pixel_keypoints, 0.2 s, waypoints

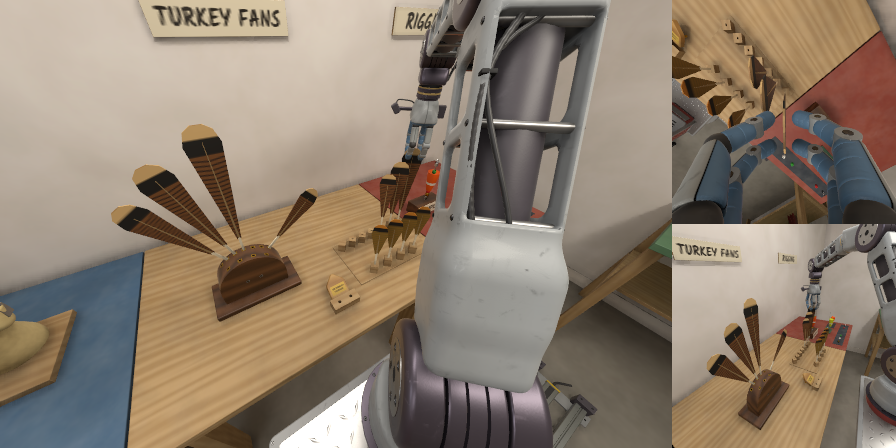R 242 -219 690, 0 76 65, 17 -64 75, 18, tips 19 -17 147, 18 17 147, -18 17 146, -18 -17 146. Base. Camera 590, 0 -76 -65

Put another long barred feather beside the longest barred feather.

R586331504576397504575390504t500501499i500500499m500500500r500500500
